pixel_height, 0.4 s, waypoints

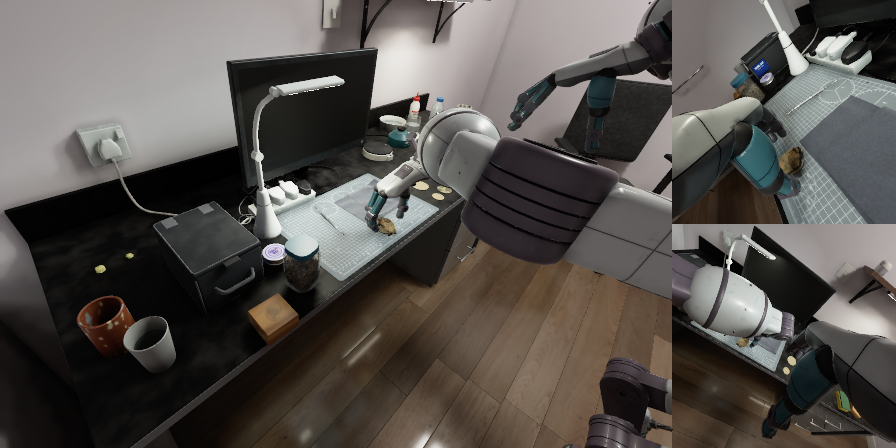R 449 201 593, 0 100 0, -71 0 71, 119, tips 21 -14 152, 30 130 154, 6 130 155. L 172 489 667, 0 100 -1, 84 0 54, 78, tips 22 -9 153, 30 -106 155, 6 -107 154. Camera 530, 4 61 79, 100 -6 0

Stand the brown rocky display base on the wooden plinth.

R552131329 L385223020500500500491t500495500i500505500m500506500
